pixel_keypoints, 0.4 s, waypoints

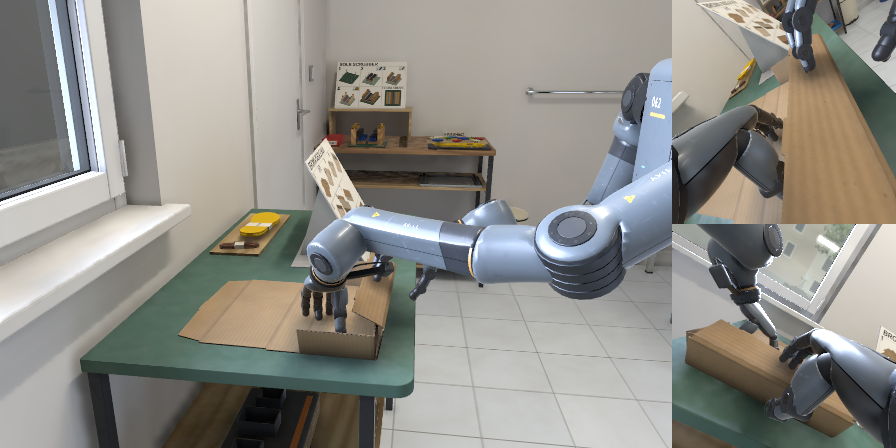R 118 115 1028, -47 87 15, -88 -48 4, 60, tips 17 8 123, 27 85 125, 6 85 124, -16 84 121. L -12 189 996, -2 94 33, 23 32 -92, 96, tips 24 13 121, 29 -106 123, 6 -94 125, -18 -107 121. Base. Camera 489, -1 -96 -29

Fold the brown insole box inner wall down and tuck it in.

R586509501575603501538574501t500500500i500500500m500500500r500500500 L493575506500686507487642502t490495500i500500500m500476498r500500500 B500500499
